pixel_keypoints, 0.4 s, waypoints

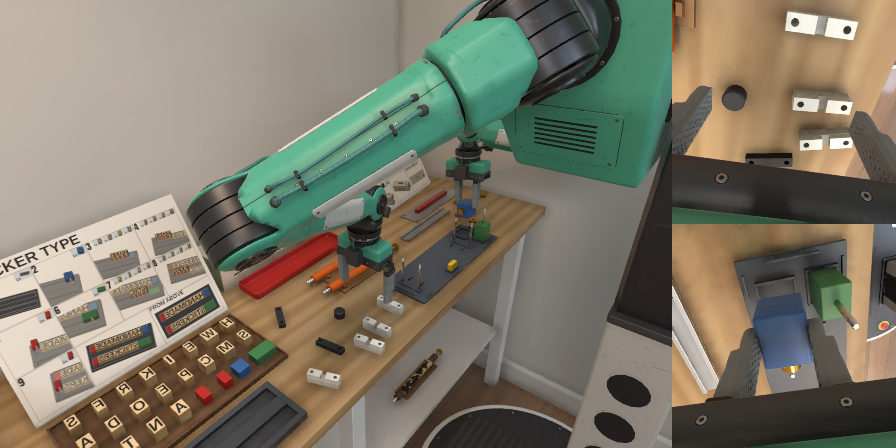R 368 -62 1267, 8 93 37, 74 19 -65, 38. L 64 135 985, 5 87 49, 74 30 -60, 110. Base. Camera 694, -5 -87 -49

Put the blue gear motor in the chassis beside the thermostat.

R628420513620479509634483515 L527521500 B500500500
